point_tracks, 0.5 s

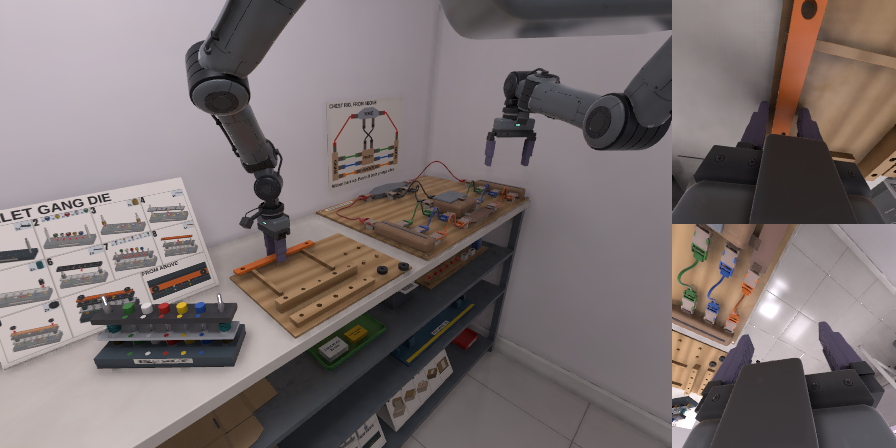R 506 -186 969, 2 92 40, 100 1 -8, 94. L -173 88 946, 2 92 40, 67 28 -69, 42. Base. Camera 490, -2 -92 -40
0: (513.5, 118.2, 0.921)
1: (485.7, 160.5, 0.974)
2: (525.6, 160.3, 0.965)
10: (271.2, 215.1, 0.899)
11: (281.3, 257.4, 0.925)
12: (269.7, 249.9, 0.968)
base: (0.000, 0.000, 0.000)

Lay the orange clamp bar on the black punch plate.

0: (513.5, 118.1, 0.921)
1: (485.7, 160.5, 0.974)
2: (525.5, 160.3, 0.965)
10: (271.2, 215.4, 0.899)
11: (277.4, 255.1, 0.939)
12: (273.2, 252.4, 0.955)
